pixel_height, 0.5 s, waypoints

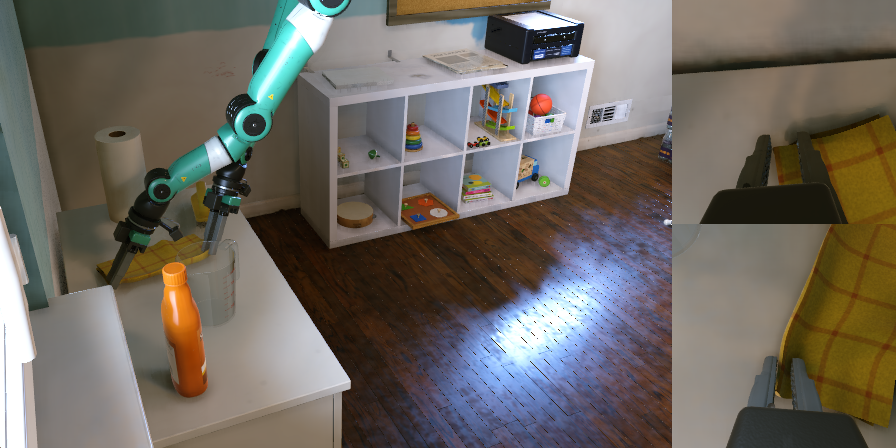R -298 849 1345, -27 88 -38, -81 0 58, 13. L -488 846 1210, -48 85 -22, -42 0 91, 23. Base. Camera 1343, 0 50 87, 100 0 0

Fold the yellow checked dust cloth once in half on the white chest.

R208242509495500504512 L111273512497500506501 B500500500
